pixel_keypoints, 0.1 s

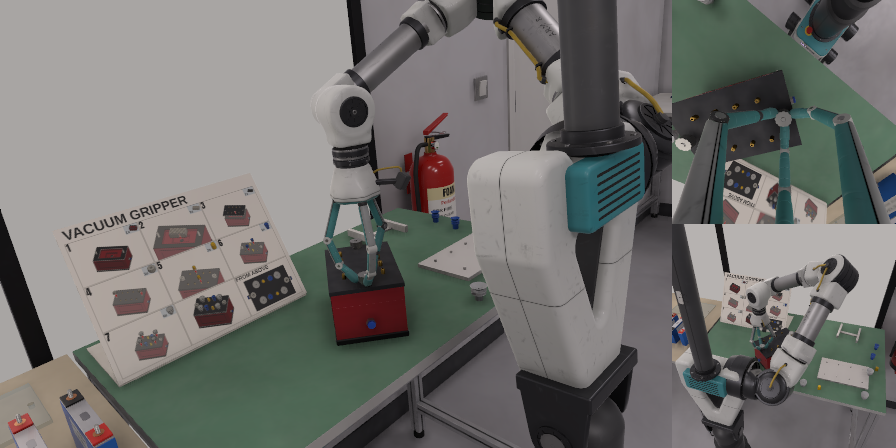R 50 92 922, 12 94 32, -67 32 -67, 19, tips 0 -17 198, 13 9 199, -12 8 199. Base. Camera 517, -13 -94 -33

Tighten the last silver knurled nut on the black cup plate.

R520480500532572496522581505t500499500i500500501m501500500 B500500500
